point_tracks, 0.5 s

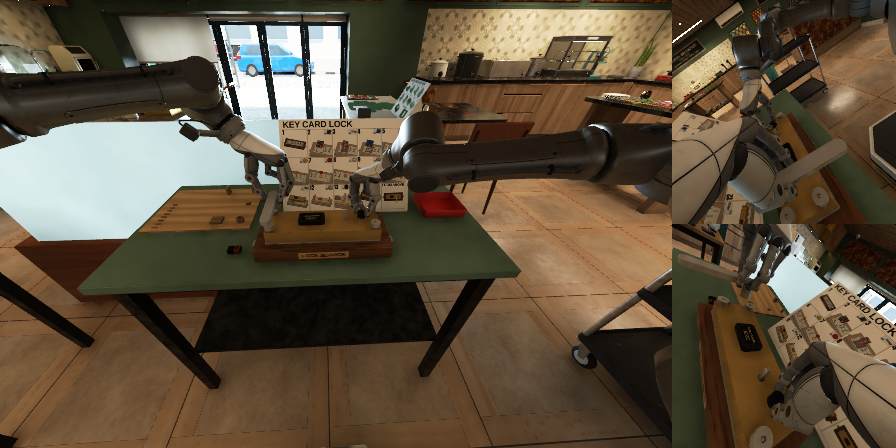R 71 -38 595, -1 79 61, -68 -45 58, 10, tips 16 35 134, 25 65 136, 6 57 134, -11 47 60. L -151 -67 535, 0 82 57, -100 3 -4, 18, tips 16 -32 134, 26 -66 136, 7 -66 135, -12 -46 60. Base. Camera 441, 0 -79 -62
0: (365.8, 165.9, 0.522)
1: (366.0, 211.0, 0.587)
2: (357.6, 206.3, 0.604)
3: (0.016, 0.035, 0.134)
4: (0.025, 0.065, 0.136)
5: (0.006, 0.057, 0.134)
6: (-0.011, 0.047, 0.060)
10: (262.5, 143.4, 0.467)
11: (263.8, 195.1, 0.534)
12: (279.8, 194.7, 0.536)
13: (0.016, -0.032, 0.134)
14: (0.026, -0.066, 0.136)
15: (0.007, -0.066, 0.135)
16: (-0.012, -0.046, 0.060)
base: (0.000, 0.000, 0.000)

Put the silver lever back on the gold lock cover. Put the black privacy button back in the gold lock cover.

0: (365.3, 169.1, 0.526)
1: (364.2, 212.7, 0.594)
2: (358.6, 209.6, 0.605)
3: (0.014, 0.056, 0.127)
4: (0.022, 0.047, 0.129)
5: (0.006, 0.056, 0.134)
6: (-0.011, 0.046, 0.060)
10: (262.4, 143.3, 0.467)
11: (266.8, 194.9, 0.535)
12: (276.7, 194.6, 0.536)
13: (0.015, -0.052, 0.127)
14: (0.024, -0.054, 0.131)
15: (0.006, -0.058, 0.131)
16: (-0.011, -0.046, 0.060)
